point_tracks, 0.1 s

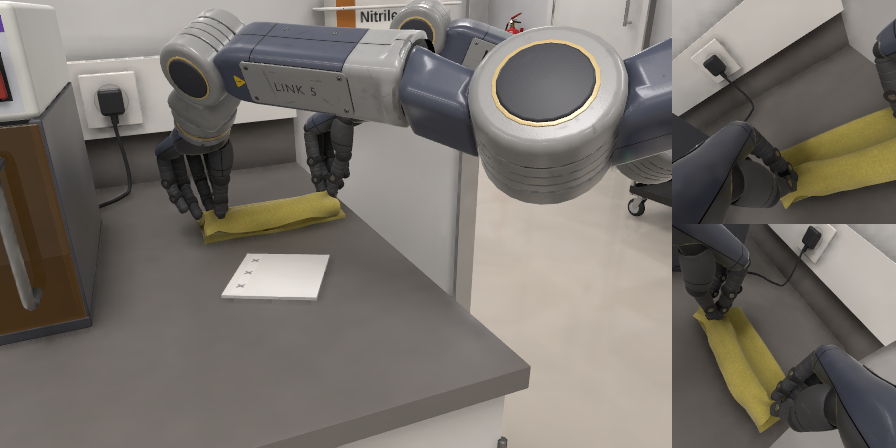R -11 -54 753, -5 95 30, -80 -22 56, 0, tips 16 40 125, 21 53 126, 4 47 126, -12 47 122, -28 48 109. L -152 -24 690, 6 86 50, 54 40 -75, 0, tips 15 -41 125, 21 -46 124, 8 -53 126, -12 -47 122, -27 -49 109. Camera 277, -4 -93 -38
0: (331.8, 96.1, 0.716)
1: (333.0, 185.4, 0.747)
2: (321.6, 182.7, 0.758)
3: (0.016, 0.040, 0.125)
4: (0.021, 0.053, 0.126)
5: (0.004, 0.047, 0.126)
6: (-0.012, 0.047, 0.122)
7: (-0.028, 0.048, 0.109)
10: (198.9, 113.8, 0.630)
11: (219.4, 207.2, 0.683)
12: (213.6, 201.4, 0.698)
13: (0.015, -0.041, 0.125)
14: (0.021, -0.046, 0.124)
15: (0.008, -0.053, 0.126)
16: (-0.012, -0.047, 0.122)
17: (-0.027, -0.049, 0.109)

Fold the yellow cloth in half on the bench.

0: (329.0, 99.7, 0.728)
1: (331.7, 187.8, 0.756)
2: (320.0, 185.6, 0.767)
3: (0.021, 0.084, 0.099)
4: (0.019, 0.028, 0.113)
5: (0.005, 0.035, 0.118)
10: (200.2, 119.4, 0.634)
11: (219.5, 211.4, 0.688)
12: (213.7, 205.2, 0.703)
13: (0.021, -0.083, 0.099)
14: (0.018, -0.026, 0.112)
15: (0.005, -0.039, 0.118)
